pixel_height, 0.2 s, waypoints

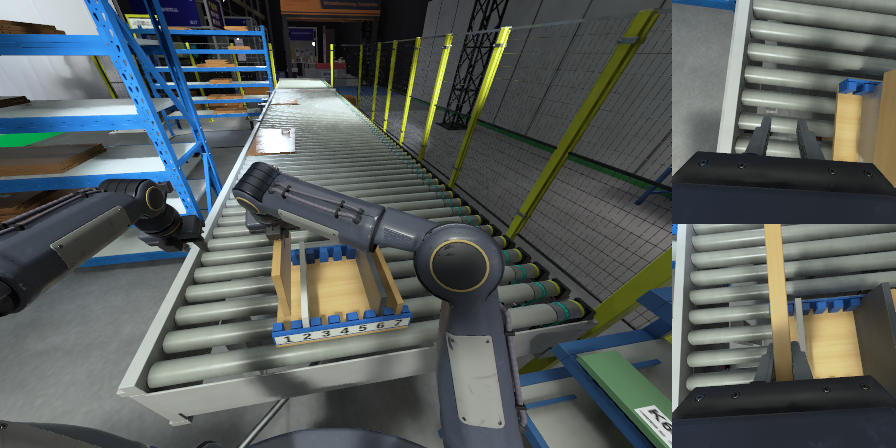R -144 376 453, -7 86 50, 99 0 15, 18. L -370 403 431, -7 90 42, 99 0 17, 34. Base. Head 0 37. Camera 836, 0 61 80, 100 0 0

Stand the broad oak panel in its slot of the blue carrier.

R278241430500500500482 L193246433500500500500 B500500500
